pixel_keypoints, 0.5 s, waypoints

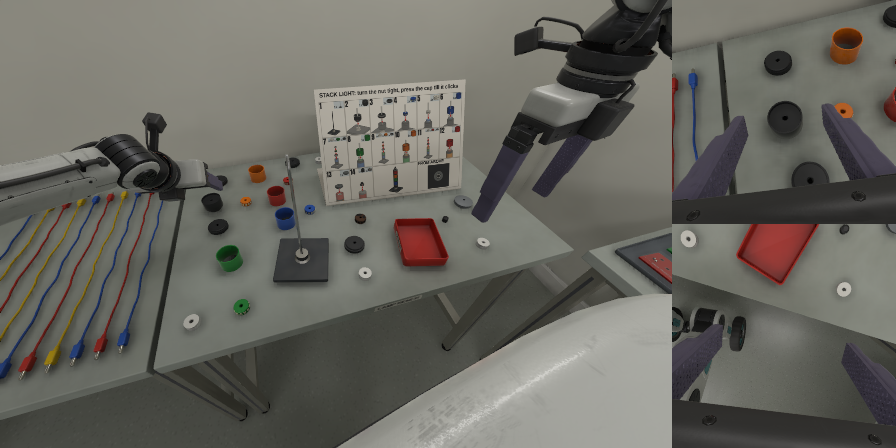R 282 -39 405, 0 70 72, 90 -31 30, 128. L -336 -90 631, -12 0 99, 98 -13 12, 80. Base. Head -25 46. Camera 494, 0 -70 -72

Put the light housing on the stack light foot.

R724351500 L340432508387441508341448506
